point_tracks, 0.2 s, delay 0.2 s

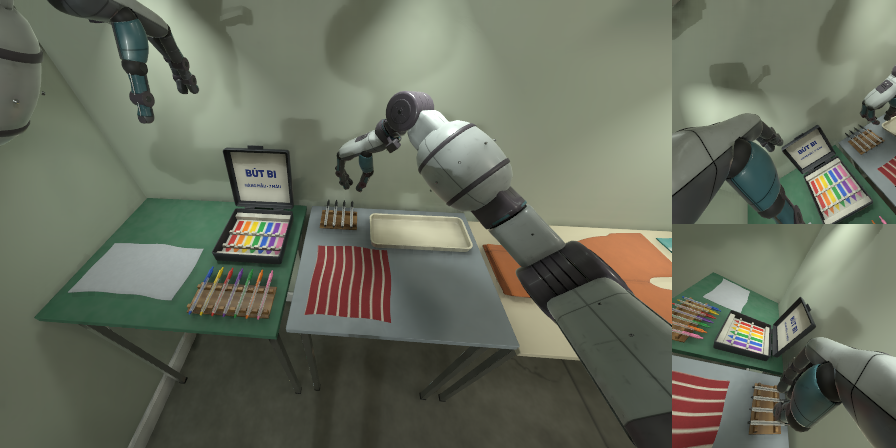R 51 -118 738, 0 71 71, -89 -32 31, 16, tips 22 39 153, 30 76 155, 6 76 155. L -303 -230 453, 0 70 71, -7 71 -70, 119, tips 21 14 152, 30 -130 154, 6 -130 154. Base. Camera 642, 0 -70 -71
0: (354.7, 145.4, 0.653)
1: (358.1, 184.8, 0.732)
2: (346.8, 181.5, 0.743)
3: (0.022, 0.039, 0.153)
4: (0.030, 0.076, 0.155)
5: (0.006, 0.076, 0.155)
10: (129.2, 8.8, 0.368)
11: (144.4, 110.8, 0.404)
12: (186.6, 83.6, 0.502)
13: (0.021, 0.014, 0.152)
14: (0.030, -0.130, 0.154)
15: (0.006, -0.130, 0.154)
base: (0.000, 0.000, 0.000)

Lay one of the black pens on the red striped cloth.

0: (336.3, 160.3, 0.715)
1: (341.5, 194.3, 0.797)
2: (330.8, 192.6, 0.803)
3: (0.022, 0.040, 0.154)
4: (0.030, 0.075, 0.155)
10: (129.0, 8.9, 0.368)
11: (144.3, 110.9, 0.404)
12: (186.6, 83.7, 0.502)
